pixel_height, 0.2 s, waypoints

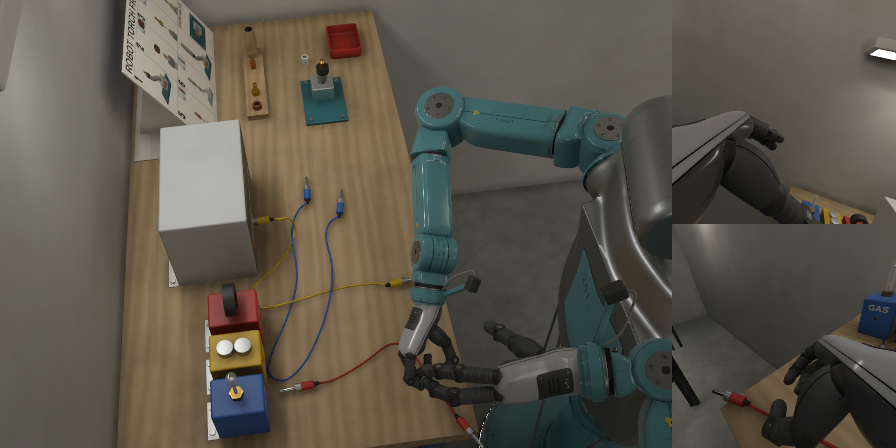R 147 1195 536, 42 71 -57, -80 0 -59, 13, tips 17 27 106, 17 67 107, 6 43 74. L 132 812 403, -66 48 58, 73 22 65, 96, tips 15 12 123, 21 -106 124, 4 -106 125. Base. Camera 1244, -2 80 59, 100 3 0

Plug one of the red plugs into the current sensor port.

R440388032500501499501t500499501i500500500m500500499 L461350433500500500500 B500500500
